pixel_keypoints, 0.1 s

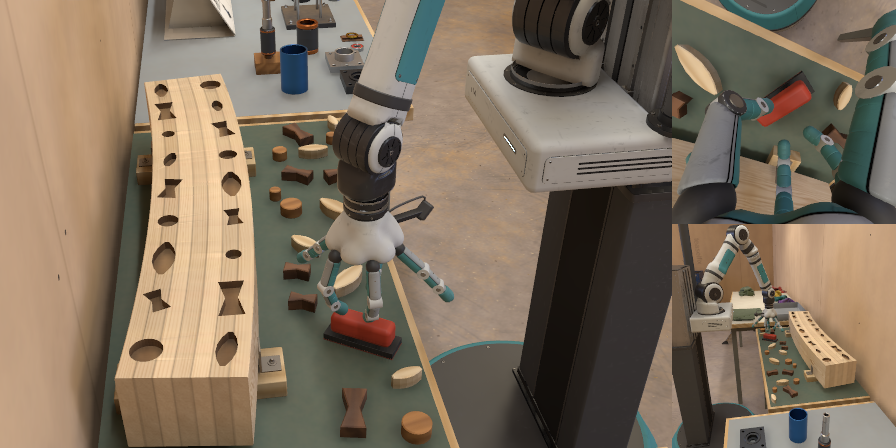R 38 105 1170, 0 83 56, -40 51 -76, 51, tips 0 -33 146, 113 -37 129, 20 27 146, -20 27 147, -112 -36 130. Base. Camera 826, 0 -83 -56

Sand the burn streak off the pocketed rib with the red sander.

R528502499535585499516628499t500500500i500500501m500500500r499500500l500500500 B500500500
